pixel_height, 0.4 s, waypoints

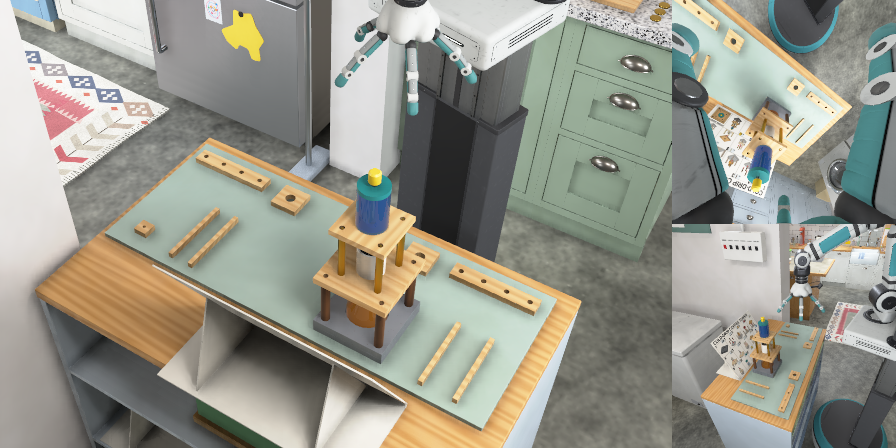R 131 884 1244, 0 100 0, 64 0 -77, 158, tips 0 -117 127, 113 -37 128, 69 95 129, -68 94 130, -113 -37 128. Base. Camera 1333, 1 71 70, 100 -2 0

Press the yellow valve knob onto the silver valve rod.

done
